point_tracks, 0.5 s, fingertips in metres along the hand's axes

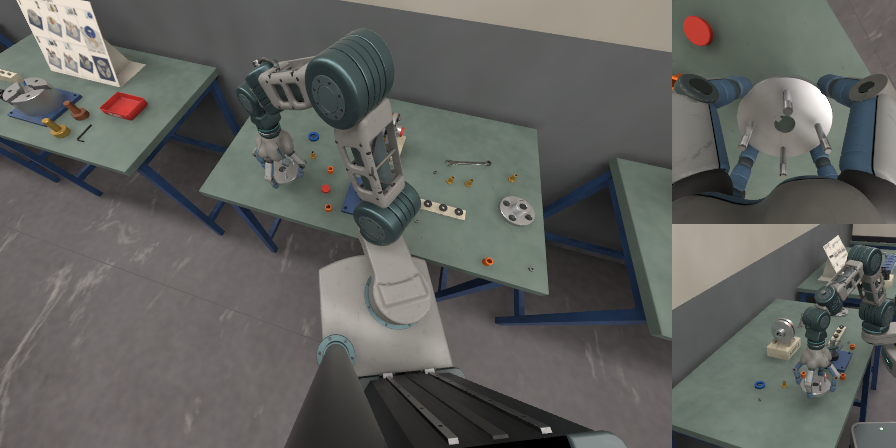R -177 -183 745, 0 41 91, -96 -26 11, 105, tips 0 -61 157, 63 0 158, 0 63 157, -62 0 157. Base. Camera 684, 0 -42 -91
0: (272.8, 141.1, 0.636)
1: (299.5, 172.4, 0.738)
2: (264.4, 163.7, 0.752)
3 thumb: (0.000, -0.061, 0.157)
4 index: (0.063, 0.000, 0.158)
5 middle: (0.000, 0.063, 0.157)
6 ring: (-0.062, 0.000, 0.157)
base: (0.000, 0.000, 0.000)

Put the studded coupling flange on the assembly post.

0: (295.1, 138.2, 0.606)
1: (314.2, 175.6, 0.701)
2: (288.5, 158.4, 0.729)
3 thumb: (0.000, -0.042, 0.155)
4 index: (0.031, 0.002, 0.153)
5 middle: (0.000, 0.032, 0.152)
6 ring: (-0.031, 0.002, 0.152)
